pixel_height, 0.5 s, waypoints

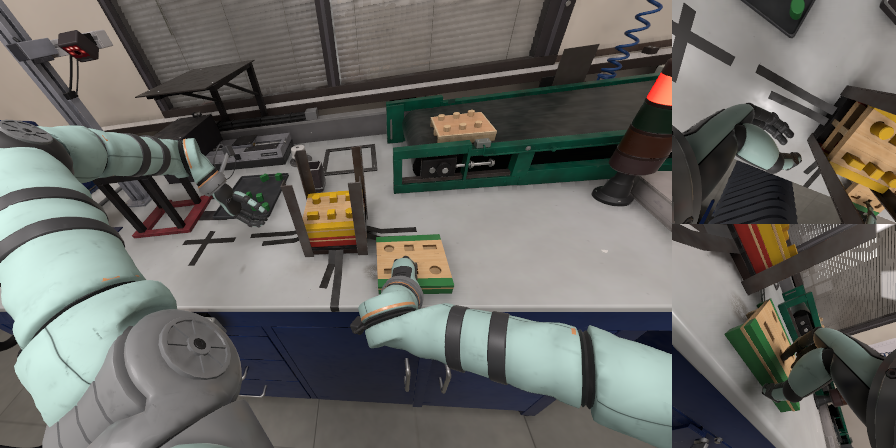R 90 468 326, 40 87 28, 8 -34 94, 26, tips 13 13 104, 13 66 105, 5 36 62. L -241 377 494, 87 41 -27, 39 -91 -11, 21, tips 13 -23 104, 21 -56 105, 6 -56 105. Base. Head 46 33. Camera 498, -10 66 75, 99 15 0

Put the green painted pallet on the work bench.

R412282028500500500491t500508500i500497500m499500500 L261215121500500500499t500500500i500500500m500500500 B500500500 E499500
